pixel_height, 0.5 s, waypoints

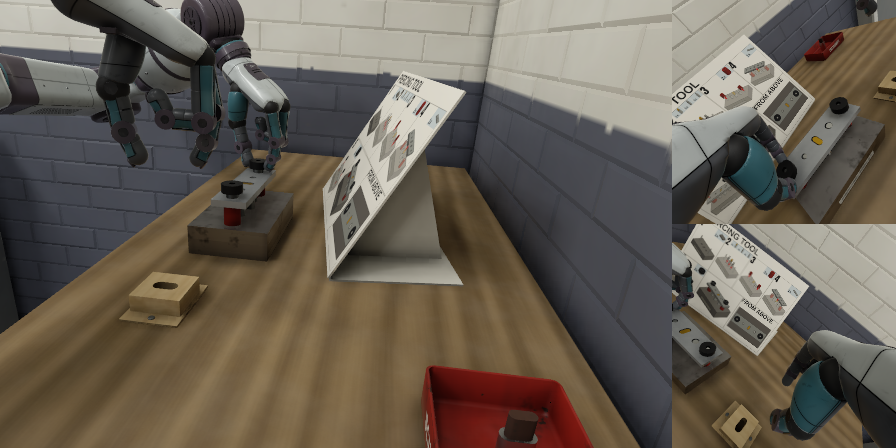R -168 115 484, 0 100 0, 99 0 14, 24, tips 21 27 153, 22 88 155, 9 54 92. L -123 198 807, 0 100 1, -88 0 48, 11, tips 23 -36 153, 23 -82 154, 9 -54 84. Base. Camera 308, 2 36 93, 100 -7 0

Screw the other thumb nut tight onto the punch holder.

R168148193500500500501t500500500i500500500m500500500 L258157111499567501489t500473491i505526491m500499495 B500500500
